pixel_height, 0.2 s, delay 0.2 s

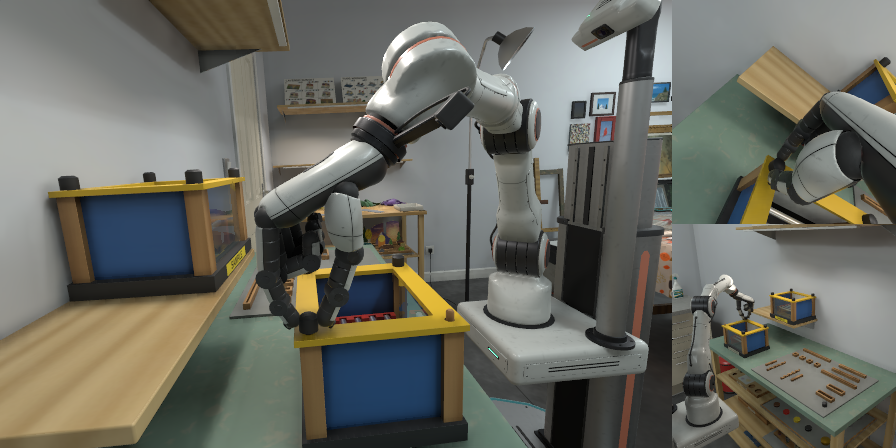R -38 162 353, -4 100 -1, -100 -4 -7, 5, tips 22 49 177, 22 86 178, 10 64 89, -15 61 80, -31 59 73. Base. Camera 342, -1 18 98, 100 5 0

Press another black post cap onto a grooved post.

R309313176500500500495t500509498i501490497m500500500r500500500l501499500 B500500500
